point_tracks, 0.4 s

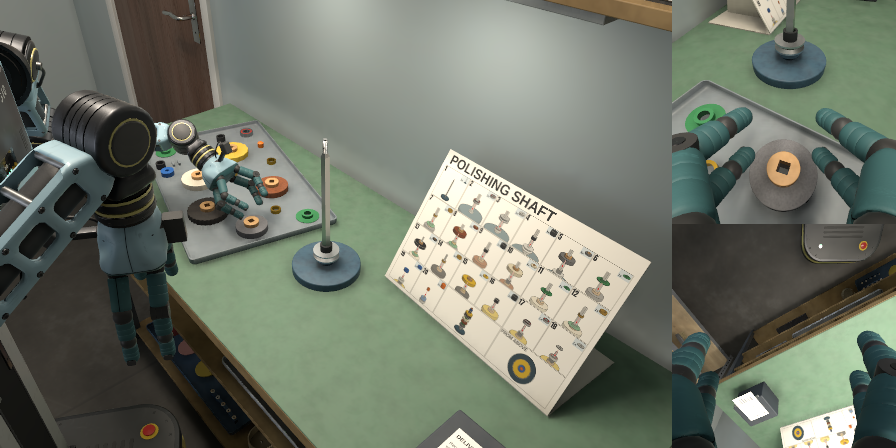R -210 94 637, 0 80 60, -20 -59 78, 112, tips 19 -66 131, 19 66 131, -19 66 131, -19 -66 131. L -196 -49 1273, 72 69 -9, -56 50 -66, 49, tips 19 32 131, 19 -33 131, -19 -33 131, -19 32 131. Base. Camera 812, 0 -80 -60
0: (128.6, 220.9, 0.564)
1: (148.0, 349.0, 0.585)
2: (154.6, 267.3, 0.688)
3: (0.019, -0.066, 0.131)
4: (0.019, 0.066, 0.131)
5: (-0.019, 0.066, 0.131)
6: (-0.019, -0.066, 0.131)
10: (213.1, 165.9, 1.284)
11: (239.4, 208.9, 1.251)
12: (259.4, 194.8, 1.296)
13: (0.019, 0.032, 0.131)
14: (0.019, -0.033, 0.131)
15: (-0.019, -0.033, 0.131)
16: (-0.019, 0.032, 0.131)
base: (0.000, 0.000, 0.000)

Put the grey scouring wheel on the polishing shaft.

0: (128.7, 220.9, 0.564)
1: (148.0, 349.0, 0.585)
2: (154.6, 267.1, 0.688)
10: (215.1, 179.8, 1.306)
11: (241.0, 222.6, 1.272)
12: (260.7, 208.1, 1.318)
13: (0.019, 0.033, 0.131)
15: (-0.019, -0.033, 0.130)
